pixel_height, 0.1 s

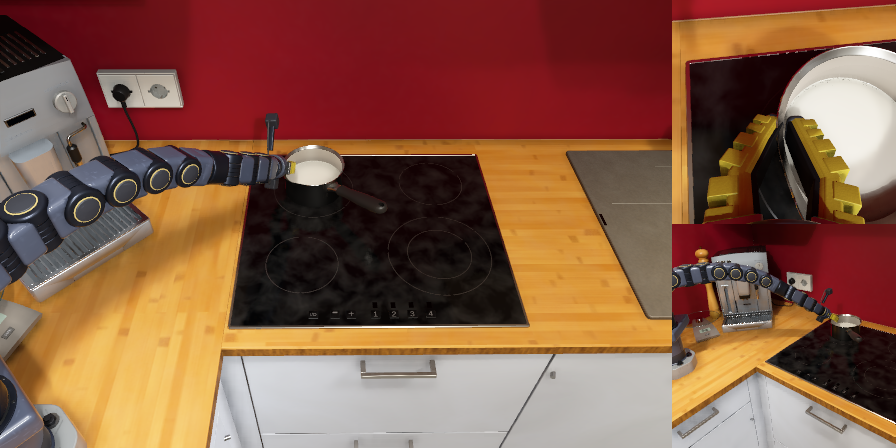R -109 760 908, 19 61 77, 97 0 -24, 0. Camera 823, 0 72 69, 100 -1 0

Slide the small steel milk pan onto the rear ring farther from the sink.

R284165062500500500499
